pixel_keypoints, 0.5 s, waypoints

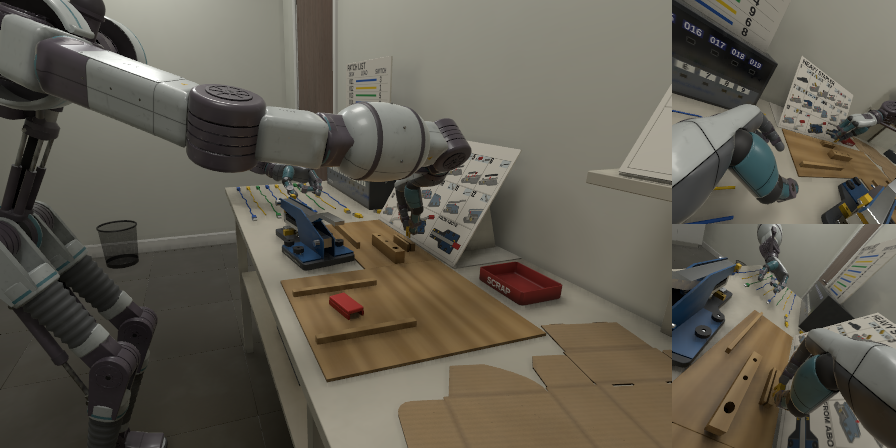R 184 1 1048, 6 91 41, -27 -38 89, 4, tips 21 40 153, 24 72 155, 9 56 79. L -95 -100 1338, 28 68 -68, -95 9 -30, 34, tips 21 -20 153, 21 -95 154, 9 -55 93. Camera 385, 0 -96 -30

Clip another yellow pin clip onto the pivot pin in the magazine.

R567407486566481488564477482t501506499i501492498m500500500 L461419500460453499479451501t500500500i499500500m500500500
